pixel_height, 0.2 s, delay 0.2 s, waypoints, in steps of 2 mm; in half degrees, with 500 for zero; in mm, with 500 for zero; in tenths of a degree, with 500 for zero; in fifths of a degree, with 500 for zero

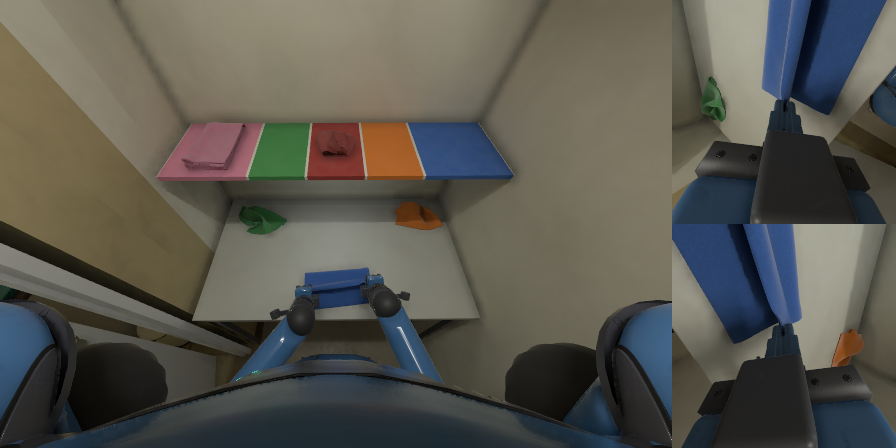R 123 797 308, -6 80 60, -8 -60 80, 4. L -105 794 271, -6 80 60, 8 60 -79, 4. Base. Head 0 54. Camera 1698, 0 81 58, 100 0 0

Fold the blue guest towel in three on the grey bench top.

R367288438508501500496 L306297440507500501502 B500500500
